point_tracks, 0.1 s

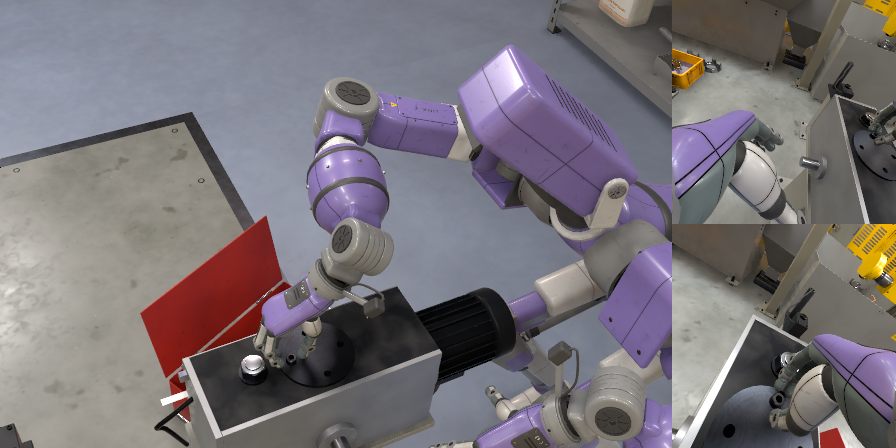R -68 196 1280, -3 71 71, -97 16 -20, 22, tips 15 29 124, 23 66 125, 6 65 125, -10 40 66. L 178 274 1169, -41 0 91, 69 -66 31, 96, tips 15 12 123, 21 -106 124, 4 -106 125, -13 -107 122. Camera 1690, 4 -70 -71
0: (289.1, 302.1, 1.195)
1: (303.2, 350.5, 1.284)
2: (276.1, 355.7, 1.276)
3: (0.015, 0.029, 0.124)
4: (0.023, 0.066, 0.125)
5: (0.006, 0.065, 0.125)
6: (-0.010, 0.040, 0.066)
10: (517.0, 442.5, 1.059)
11: (490.9, 391.8, 1.186)
12: (436.9, 453.1, 1.151)
13: (0.015, 0.012, 0.123)
14: (0.021, -0.106, 0.124)
15: (0.004, -0.106, 0.125)
16: (-0.013, -0.107, 0.122)

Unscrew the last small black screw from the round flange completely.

0: (290.2, 302.1, 1.195)
1: (304.0, 355.4, 1.278)
2: (276.8, 350.3, 1.283)
3: (0.016, 0.029, 0.124)
5: (0.006, 0.066, 0.125)
10: (517.1, 442.7, 1.059)
11: (490.9, 392.0, 1.186)
12: (436.9, 453.2, 1.150)
